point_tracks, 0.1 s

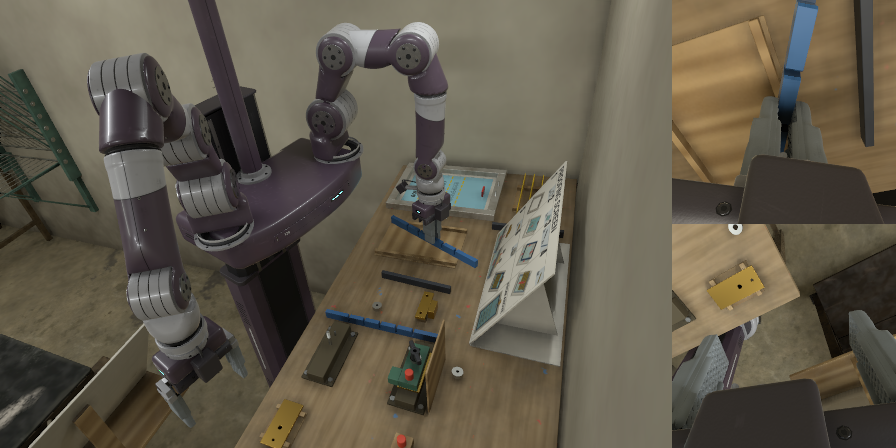R -193 264 727, 15 79 59, -65 53 -54, 94. L 260 33 1240, 15 80 59, -77 46 -43, 11. Base. Camera 904, -15 -79 -59
0: (186.3, 341.9, 0.656)
1: (240.0, 365.3, 0.758)
2: (182.6, 418.2, 0.696)
10: (430.2, 198.2, 1.169)
11: (427.7, 237.9, 1.233)
12: (435.5, 232.5, 1.246)
base: (0.000, 0.000, 0.000)

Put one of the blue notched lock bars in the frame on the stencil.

0: (186.2, 341.3, 0.656)
1: (239.8, 364.9, 0.758)
2: (182.3, 417.7, 0.696)
10: (435.1, 186.9, 1.204)
11: (433.9, 225.0, 1.271)
12: (438.3, 221.3, 1.280)
